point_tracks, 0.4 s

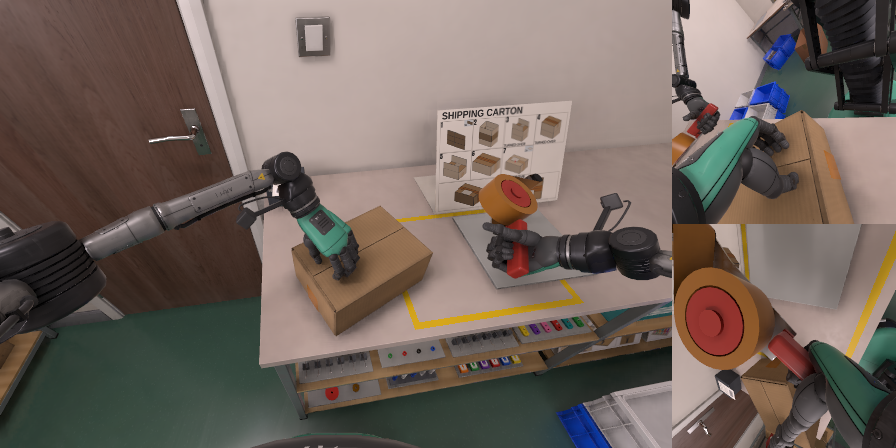R 300 23 578, -87 -30 39, 20 49 85, 45, tips -1 -19 118, 21 41 65, 6 40 65, -10 35 62, -20 33 61. L -17 88 580, 5 64 76, -77 -47 44, 39, tips 15 -20 124, 21 -73 125, 4 -76 126, -12 -76 122, -27 -79 109. Base. Head 0 45. Camera 1430, 0 -69 -72
0: (546.4, 254.4, 0.532)
1: (483.1, 226.8, 0.551)
2: (475.7, 241.1, 0.606)
3: (-0.001, -0.019, 0.118)
4: (0.021, 0.041, 0.065)
5: (0.006, 0.040, 0.065)
6: (-0.010, 0.035, 0.062)
7: (-0.020, 0.033, 0.061)
10: (322.3, 229.1, 0.489)
11: (316.4, 257.7, 0.593)
12: (337.9, 272.9, 0.567)
13: (0.015, -0.020, 0.124)
14: (0.021, -0.073, 0.125)
15: (0.004, -0.076, 0.126)
16: (-0.012, -0.076, 0.122)
17: (-0.027, -0.079, 0.109)
base: (0.000, 0.000, 0.000)
head: (0.000, 0.786)

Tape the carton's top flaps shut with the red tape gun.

0: (542.8, 233.0, 0.537)
1: (488.1, 193.5, 0.556)
2: (477.0, 211.7, 0.613)
3: (-0.001, -0.019, 0.117)
4: (0.022, 0.043, 0.061)
5: (0.006, 0.042, 0.059)
6: (-0.011, 0.037, 0.056)
7: (-0.019, 0.034, 0.058)
10: (322.3, 231.6, 0.493)
11: (315.6, 259.0, 0.598)
12: (338.0, 275.2, 0.571)
13: (0.015, -0.019, 0.124)
14: (0.021, -0.075, 0.126)
16: (-0.012, -0.077, 0.121)
